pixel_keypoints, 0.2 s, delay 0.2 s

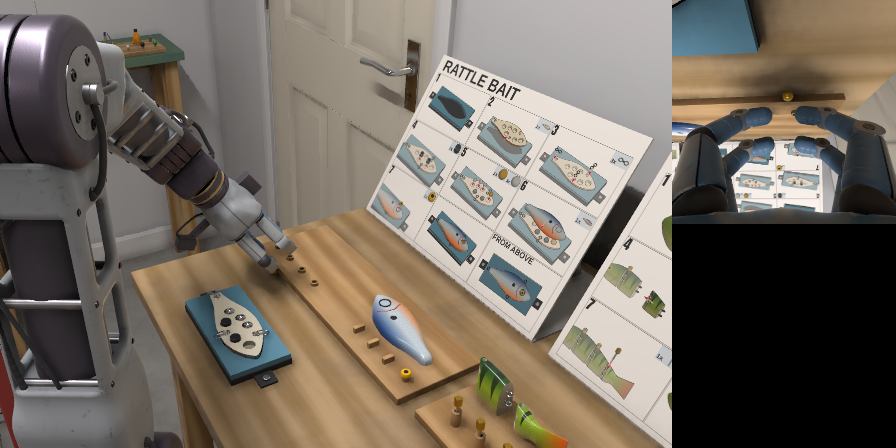R -90 40 1012, 52 56 65, -48 -44 76, 22, tips 18 -19 131, 18 19 131, -18 19 131, -18 -19 131. Camera 589, 0 -86 -50

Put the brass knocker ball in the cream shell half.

R390491516447560519436543514i500499500m500500500r500500500
